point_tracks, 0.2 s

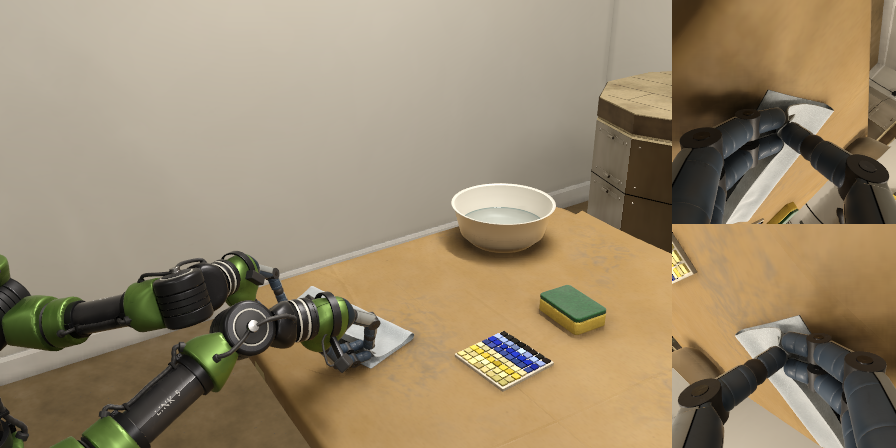R 44 191 1059, 53 43 73, -73 67 13, 0, tips 0 -7 143, 12 7 145, -12 6 145. L -97 140 1188, 53 42 74, 12 -90 43, 0, tips 0 7 143, 12 -8 145, -12 -8 145. Camera 656, -7 -90 -43
0: (321.6, 320.5, 0.971)
1: (368.0, 341.2, 1.058)
2: (358.6, 349.4, 1.060)
3: (0.000, -0.007, 0.143)
4: (0.012, 0.007, 0.145)
5: (-0.012, 0.006, 0.145)
10: (236.4, 278.1, 1.100)
11: (280.7, 297.5, 1.192)
12: (278.9, 308.3, 1.184)
13: (0.000, 0.007, 0.143)
14: (0.012, -0.008, 0.145)
15: (-0.012, -0.008, 0.145)

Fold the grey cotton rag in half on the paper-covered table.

0: (320.5, 318.0, 0.968)
1: (375.3, 331.7, 1.052)
2: (349.8, 354.2, 1.059)
3: (0.000, -0.026, 0.146)
4: (0.012, 0.025, 0.147)
5: (-0.012, 0.025, 0.147)
10: (235.5, 275.5, 1.096)
11: (281.5, 286.3, 1.196)
12: (276.7, 315.1, 1.174)
13: (0.000, 0.026, 0.146)
14: (0.012, -0.025, 0.147)
15: (-0.012, -0.025, 0.147)
